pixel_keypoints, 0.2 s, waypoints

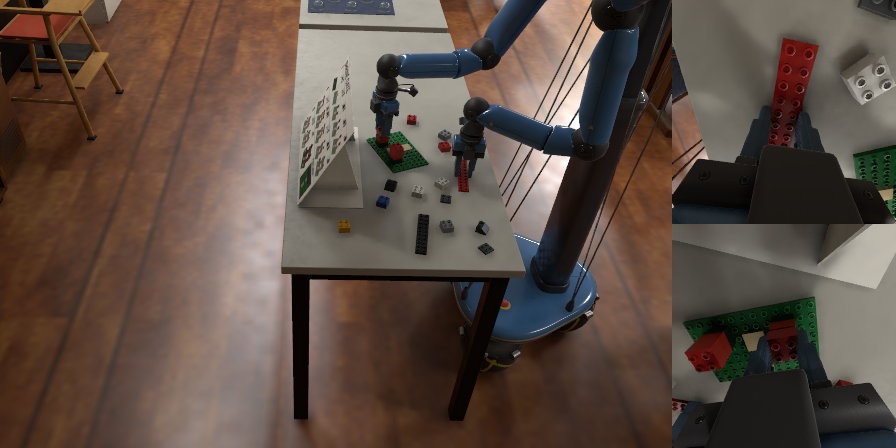R 151 -303 2024, -3 74 68, -40 -63 66, 30. L 396 -162 1959, -3 74 67, -99 -10 6, 31. Base. Camera 1203, 4 -74 -67

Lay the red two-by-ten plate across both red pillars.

R549310501547361506544357496 L632374500622421500628421501
